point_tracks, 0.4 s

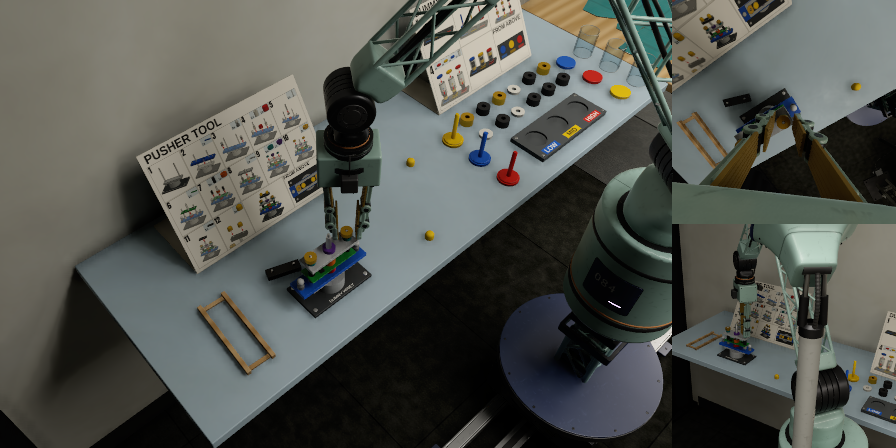R 23 6 1348, 0 64 77, 100 -3 2, 36. Base. Camera 1197, 0 -64 -77
0: (346.6, 187.0, 1.256)
1: (332.8, 226.2, 1.347)
2: (359.2, 225.5, 1.349)
base: (0.000, 0.000, 0.000)

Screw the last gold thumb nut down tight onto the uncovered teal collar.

0: (346.3, 186.9, 1.256)
1: (335.3, 232.3, 1.337)
2: (355.7, 219.5, 1.359)
